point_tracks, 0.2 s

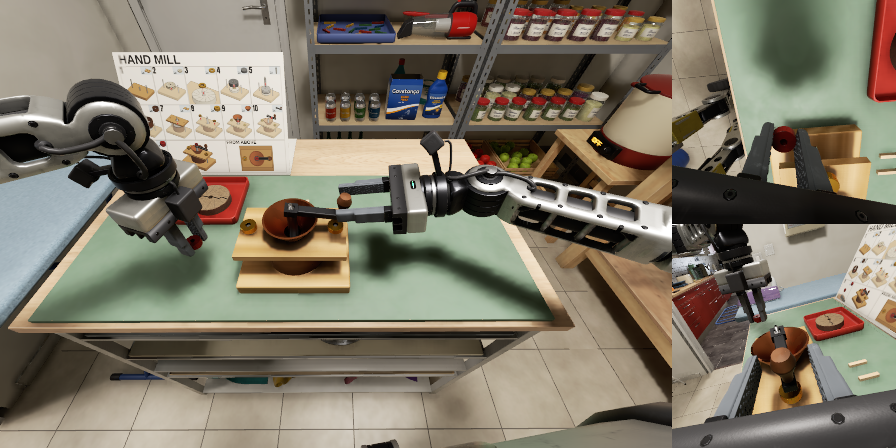R 15 -36 429, -98 6 19, 8 -75 65, 50. L -234 28 428, 0 66 76, 31 -72 62, 23. Base. Head -8 49. Camera 476, 0 -66 -76
0: (420.5, 194.9, 0.407)
1: (343.0, 216.7, 0.406)
2: (345.3, 186.7, 0.452)
10: (153.2, 183.6, 0.337)
11: (199.8, 230.6, 0.441)
12: (182.7, 250.4, 0.414)
base: (0.000, 0.000, 0.000)
head: (-0.139, 0.857)

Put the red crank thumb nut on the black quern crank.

0: (420.5, 195.1, 0.407)
1: (343.5, 209.3, 0.417)
2: (344.7, 193.5, 0.441)
10: (177.4, 158.4, 0.322)
11: (217.1, 215.1, 0.423)
12: (206.2, 230.4, 0.402)
head: (-0.138, 0.857)
